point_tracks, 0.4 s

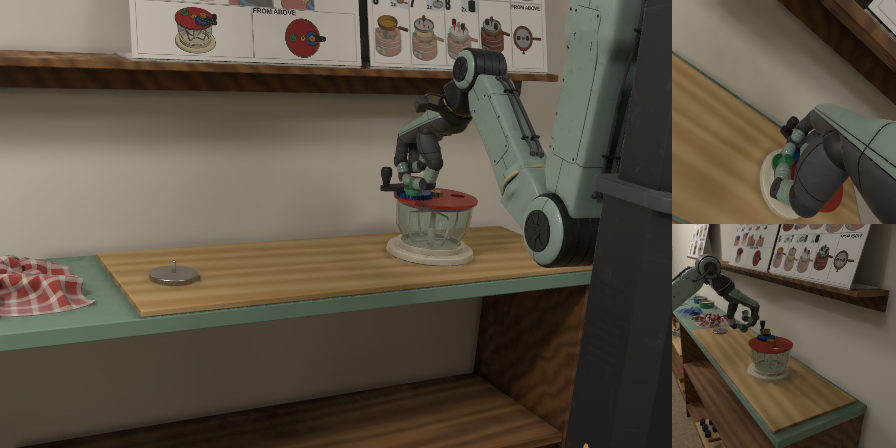R 141 -63 1553, -10 96 28, -43 -29 85, 4, tips 23 40 128, 24 70 130, 8 55 76, -13 52 68. Camera 1303, 7 -96 -25
0: (421.2, 122.4, 1.519)
1: (416.4, 189.9, 1.543)
2: (409.8, 186.5, 1.563)
3: (0.023, 0.040, 0.128)
4: (0.024, 0.070, 0.130)
5: (0.008, 0.055, 0.076)
6: (-0.013, 0.052, 0.068)

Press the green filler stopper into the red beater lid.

0: (454.7, 114.0, 1.593)
1: (449.6, 178.4, 1.617)
2: (443.9, 175.8, 1.635)
3: (0.024, 0.046, 0.125)
4: (0.026, 0.063, 0.127)
5: (0.008, 0.054, 0.076)
